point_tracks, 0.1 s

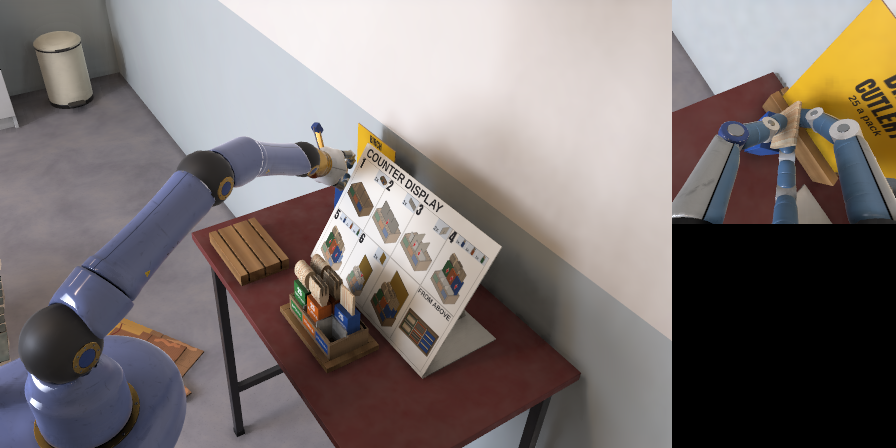R 17 -133 1622, 34 1 94, 90 27 -33, 10, tips 0 -4 145, 14 11 148, -13 12 148. Base. Camera 1812, 1 -79 -61
0: (324.1, 164.2, 1.510)
1: (336.2, 167.3, 1.627)
2: (347.4, 170.3, 1.617)
3: (0.000, -0.004, 0.145)
4: (0.014, 0.011, 0.148)
5: (-0.013, 0.012, 0.148)
base: (0.000, 0.000, 0.000)

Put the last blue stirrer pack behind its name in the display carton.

0: (324.2, 158.8, 1.501)
1: (338.1, 162.7, 1.617)
2: (345.6, 164.6, 1.610)
3: (0.000, 0.015, 0.133)
4: (0.005, -0.008, 0.139)
5: (-0.004, -0.007, 0.139)
